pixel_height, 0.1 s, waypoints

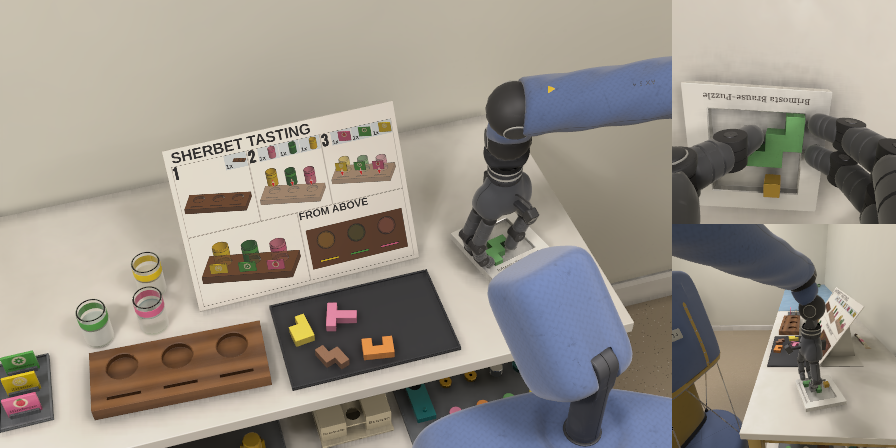R 229 1348 1263, 0 100 0, -87 0 -49, 37, tips 0 -30 177, 15 30 178, -15 30 178. Base. Camera 1389, -4 71 70, 100 5 0

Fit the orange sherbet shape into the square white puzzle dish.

R497246041500499501501t500498500i500500500m500501500 B500500500
